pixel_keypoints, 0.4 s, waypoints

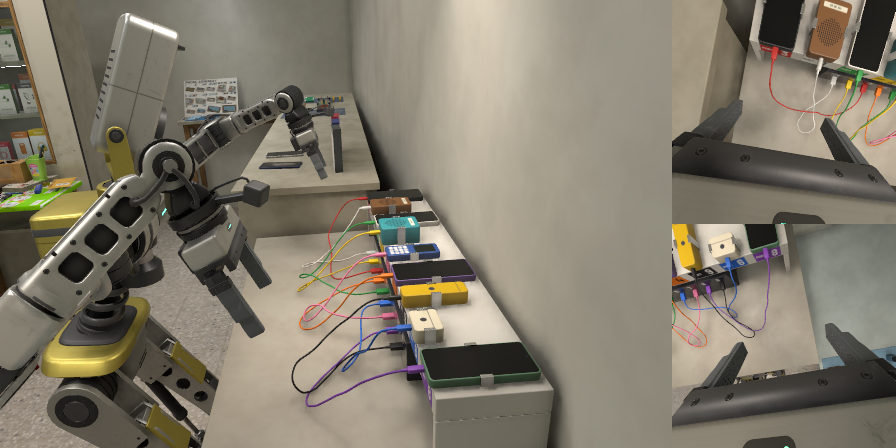R -103 101 644, 47 81 35, 5 37 -93, 110. L -39 -155 1368, 41 84 35, 5 37 -93, 110. Base. Camera 610, -6 -93 -37

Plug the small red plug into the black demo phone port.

R371503500426577503416656496 L435353461458421460459403463 B500500500
